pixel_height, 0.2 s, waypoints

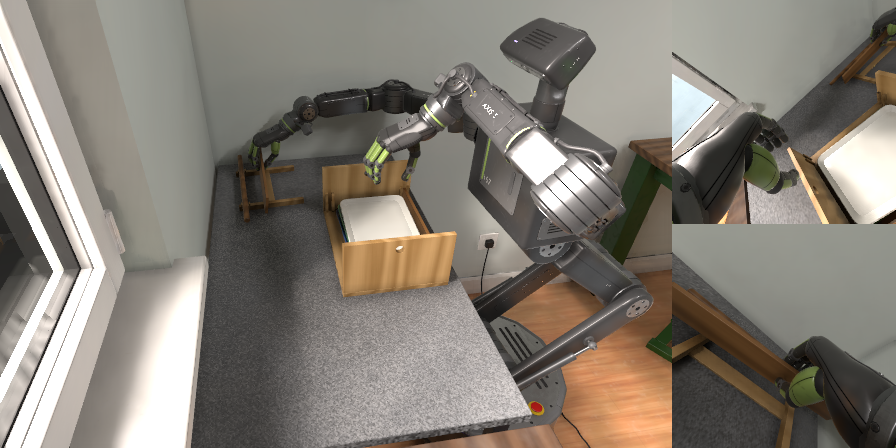R -237 705 1277, -25 96 -9, -91 -27 -31, 2, tips 16 42 121, 21 59 125, 4 58 125, -12 58 121, -27 57 109. L 108 476 827, -9 100 -1, 100 9 1, 44, tips 15 -17 124, 21 -76 125, 4 -76 125, -12 -76 122, -27 -79 109. Base. Camera 763, -1 59 81, 100 1 0

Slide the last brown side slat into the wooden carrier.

R261164065500500500498t501523489i499482492m501492496r500497499l500499500 L390173286500500500499t500500500i500500500m500500500r500500500l500500500
